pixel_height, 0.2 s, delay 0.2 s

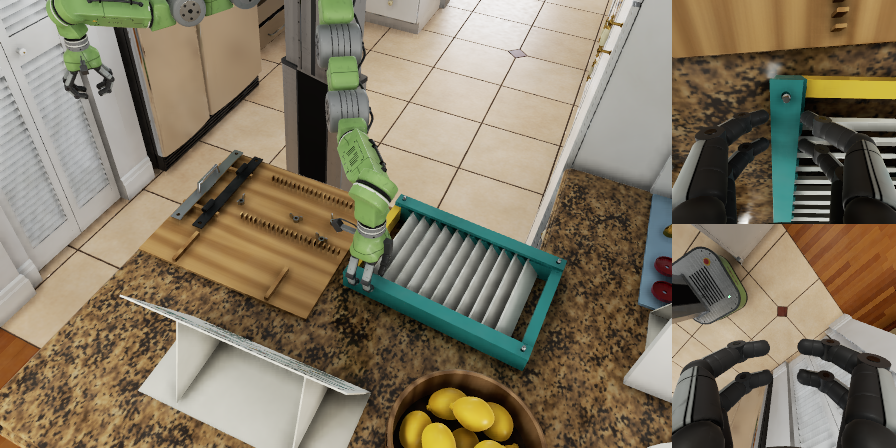R -666 939 1399, -1 100 0, -91 0 -41, 27, tips 18 -21 130, 18 22 131, -18 22 131, -18 -21 131. L 105 994 798, 4 100 -2, 51 0 86, 35, tips 18 26 146, 18 -25 146, -18 -25 146, -18 25 146. Base. Camera 1053, 2 72 69, 100 -3 0

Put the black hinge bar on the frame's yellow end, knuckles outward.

R092093114500500500499t500500500i500500500m500500500r500500500 L367274060500500500506t500503501i500497501m500497501r500503501 B500500500
